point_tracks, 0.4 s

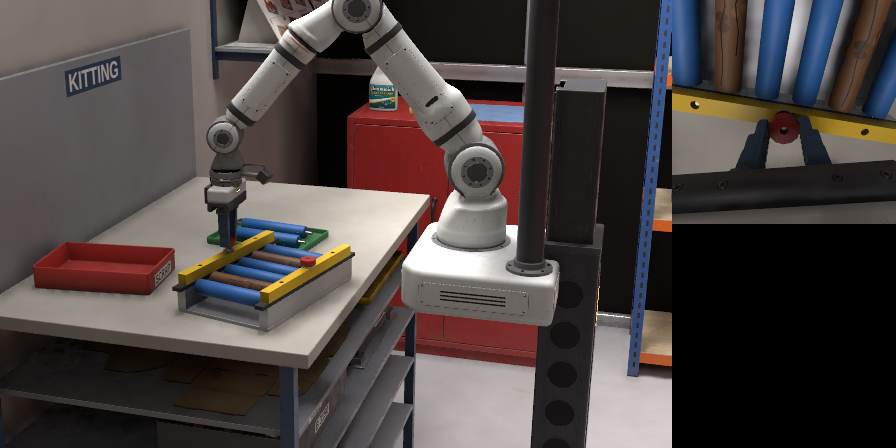R -227 31 2122, 0 96 29, -25 28 -93, 31. Base. Camera 780, 0 -95 -30
0: (225.8, 182.7, 2.086)
1: (231.5, 234.3, 2.145)
2: (223.1, 241.4, 2.098)
base: (0.000, 0.000, 0.000)

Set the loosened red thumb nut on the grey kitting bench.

0: (225.5, 178.6, 2.084)
1: (230.4, 231.1, 2.137)
2: (223.8, 236.6, 2.101)
